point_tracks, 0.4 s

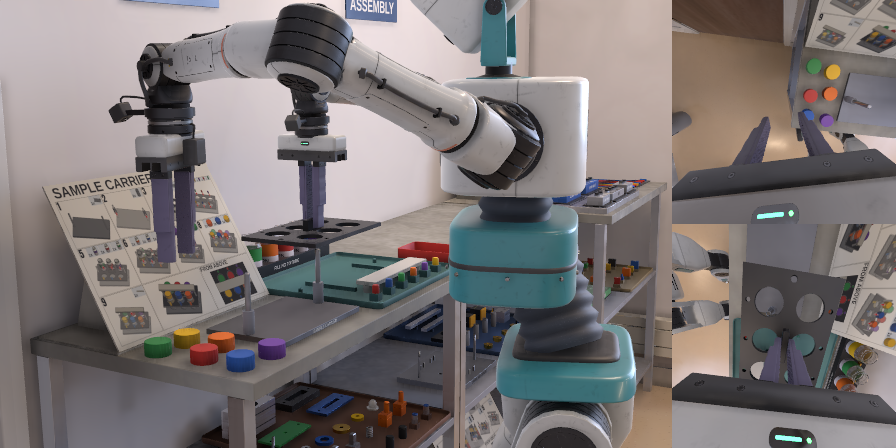R -44 -6 1711, 2 98 18, -86 -8 50, 12. L -228 36 1265, 2 98 17, 27 -17 95, 53. Base. Camera 446, -2 -99 -17
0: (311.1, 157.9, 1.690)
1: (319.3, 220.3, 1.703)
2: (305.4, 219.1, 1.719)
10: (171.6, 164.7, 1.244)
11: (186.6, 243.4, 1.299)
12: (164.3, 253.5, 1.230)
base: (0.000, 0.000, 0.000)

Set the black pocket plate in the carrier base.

0: (293.8, 161.7, 1.598)
1: (299.7, 227.5, 1.614)
2: (290.5, 226.6, 1.624)
10: (171.5, 164.6, 1.244)
11: (186.6, 243.3, 1.299)
12: (164.4, 253.4, 1.230)
